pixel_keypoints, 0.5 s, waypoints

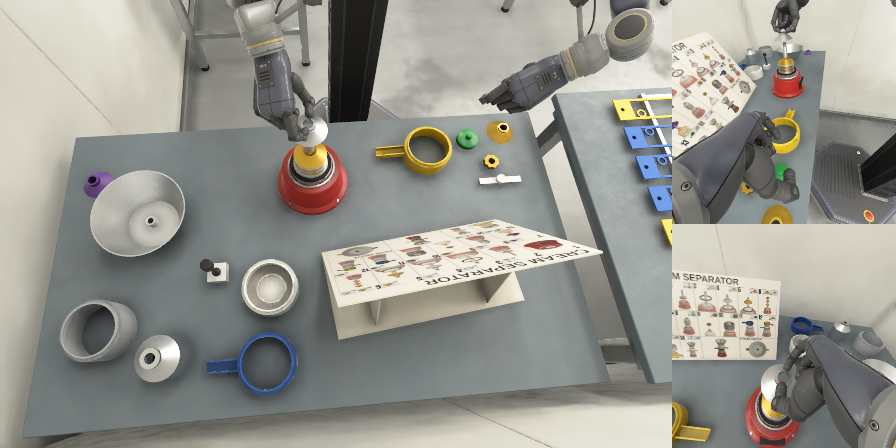R -49 -176 645, 44 37 82, -18 93 -33, 11, tips 17 28 107, 18 64 109, 6 45 63, -10 43 56, -22 42 51. L 343 -292 781, -34 -9 94, 78 -58 23, 32, tips 16 -14 108, 16 -79 109, 6 -43 74, -10 -41 66, -22 -39 60. Base. Camera 791, 2 -33 -94

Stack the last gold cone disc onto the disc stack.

R433284500473347498471360504t499503497i501493496m500500500r500500500l500500500 L710328638677336621660353623t499500500i500500500m500500499r500500500l500500500 B500500500
